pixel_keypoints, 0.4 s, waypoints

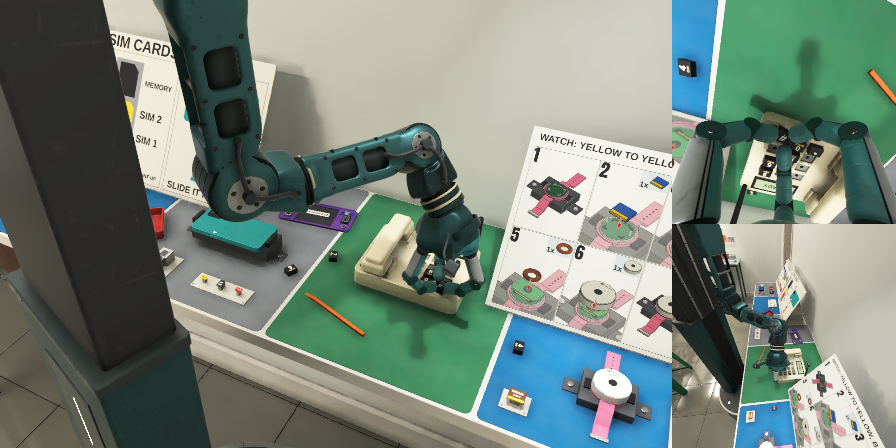R 165 102 986, -1 80 60, -81 -36 46, 16, tips 0 -16 136, 13 8 137, -15 9 137. Base. Camera 734, 0 -79 -61

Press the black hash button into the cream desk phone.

R613495514610586519597580509t500503498i490496493m510495492 B500500500
